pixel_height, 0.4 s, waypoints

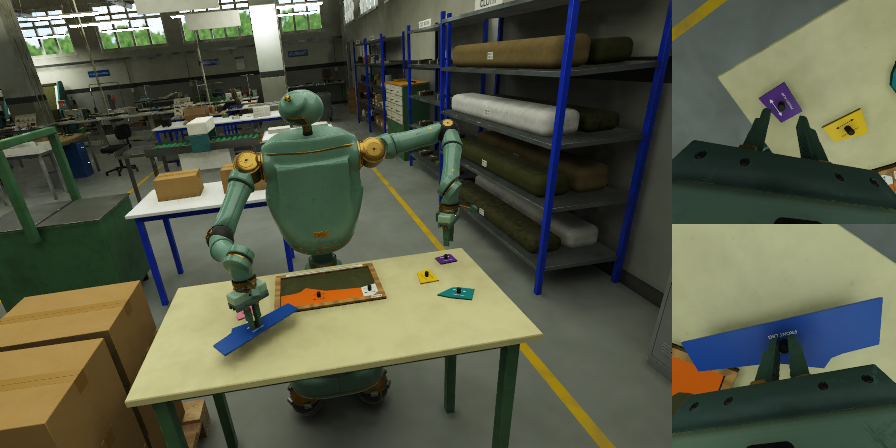R -309 706 957, 6 100 -7, -69 -1 -72, 13. L 366 679 1344, 0 100 0, -54 0 -84, 37. Base. Camera 768, -4 39 92, 100 9 0

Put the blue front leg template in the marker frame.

R277306061501448500487 L447239089 B500500500
